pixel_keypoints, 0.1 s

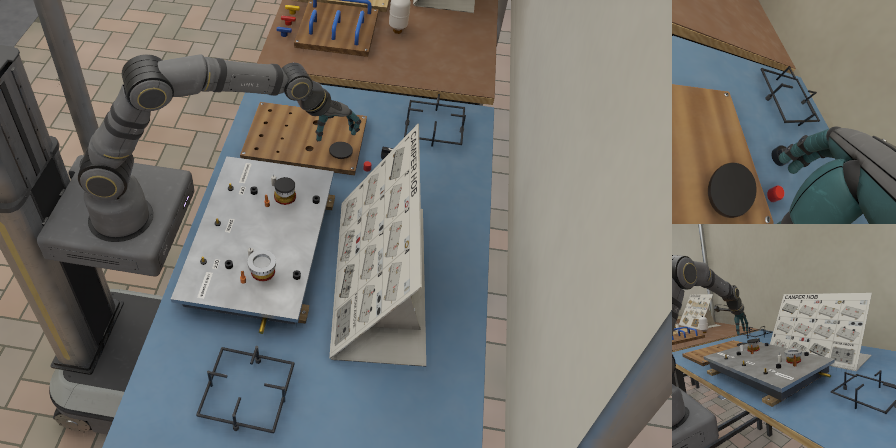R 0 -217 1701, -3 66 75, 93 -25 26, 73, tips 13 -4 104, 20 82 106, 6 82 106. Base. Camera 1229, 3 -65 -76

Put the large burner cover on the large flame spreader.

R507312522489377521521363521t500500500i500500500m500500500
